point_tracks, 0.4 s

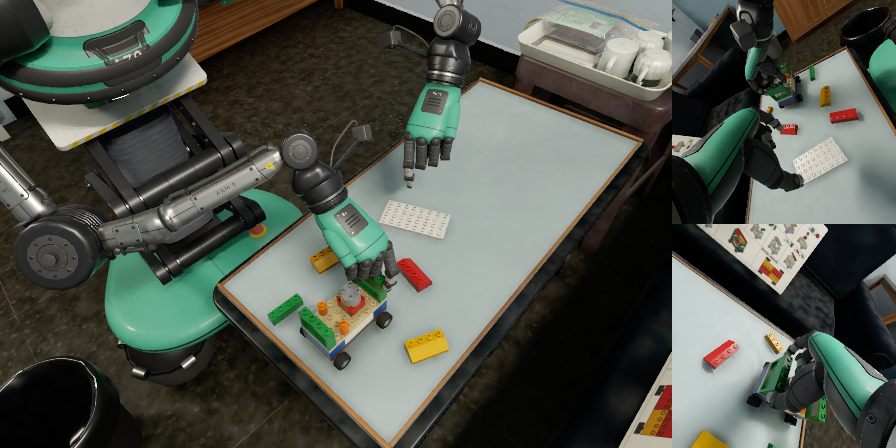R 50 71 703, 8 65 76, 69 51 -51, 42, tips 15 9 124, 15 86 125, 6 45 63, -10 43 56, -22 42 51. L 144 -105 789, 8 65 75, 42 -71 57, 53, tips 15 0 124, 15 -94 125, 6 -43 74, -10 -40 66, -21 -39 60. Camera 699, -8 -65 -76
0: (364.6, 218.0, 0.613)
1: (352.8, 258.0, 0.719)
2: (381.9, 280.3, 0.688)
3: (0.015, 0.009, 0.124)
4: (0.015, 0.086, 0.125)
5: (0.006, 0.045, 0.063)
6: (-0.010, 0.043, 0.056)
7: (-0.022, 0.042, 0.051)
10: (422.7, 103.5, 0.698)
11: (424.6, 149.3, 0.810)
12: (411.3, 176.0, 0.768)
13: (0.015, 0.000, 0.124)
14: (0.015, -0.094, 0.125)
15: (0.006, -0.043, 0.074)
16: (-0.010, -0.040, 0.066)
17: (-0.021, -0.039, 0.060)

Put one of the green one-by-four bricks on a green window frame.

0: (364.5, 218.1, 0.613)
1: (349.6, 255.6, 0.723)
2: (385.4, 283.1, 0.684)
3: (0.015, -0.001, 0.124)
4: (0.015, 0.095, 0.125)
5: (0.006, 0.045, 0.070)
6: (-0.010, 0.041, 0.061)
7: (-0.021, 0.040, 0.055)
10: (422.7, 103.5, 0.698)
11: (424.6, 149.3, 0.809)
12: (411.3, 176.0, 0.768)
14: (0.015, -0.093, 0.125)
15: (0.006, -0.044, 0.073)
16: (-0.010, -0.040, 0.065)
17: (-0.021, -0.039, 0.059)
